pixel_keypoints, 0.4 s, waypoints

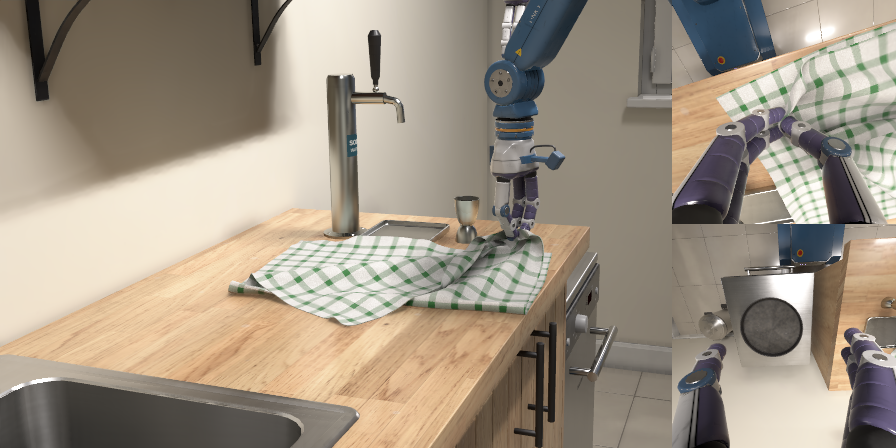R 378 -361 1930, 4 97 23, -40 23 -89, 126, tips 0 -75 146, 12 74 147, -12 74 147. L 284 8 1495, 4 97 22, -68 19 -71, 0, tips 0 6 146, 12 -6 147, -12 -6 148. Camera 1340, -4 -97 -23

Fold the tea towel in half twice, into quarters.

R681150500689234500673241500 L677397501673510502680506502t500474485i500520490m500521489
